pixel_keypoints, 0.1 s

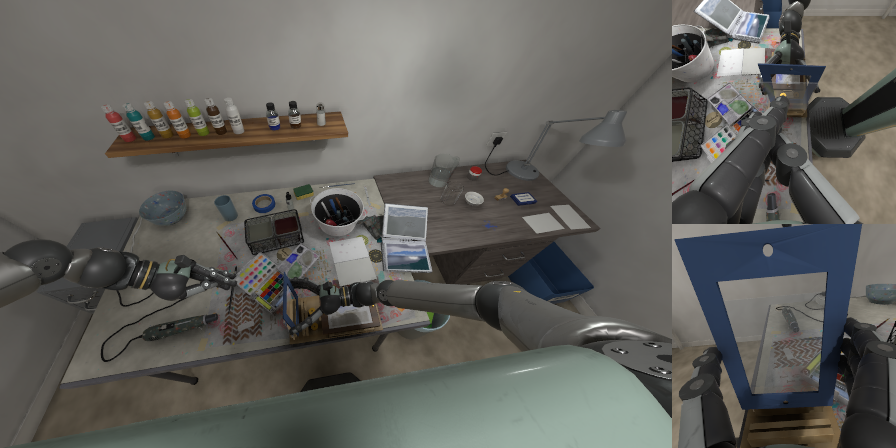R -132 250 731, -99 14 -2, -12 -78 62, 126, tips 0 -79 143, 23 68 147, 0 68 146, -23 68 147. L -286 159 592, 72 32 61, 11 82 -57, 0, tips 0 -22 143, 23 -3 154, 0 -32 158, -23 -10 156. Base. Head -9 52. Camera 887, 0 -62 -78

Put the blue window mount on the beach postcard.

R499608501461650507461586497t500514505i500493502m500491502r500492502 L332579500386598500388587500t500485490i500494501m500518499r500500500 B500500500 E499500
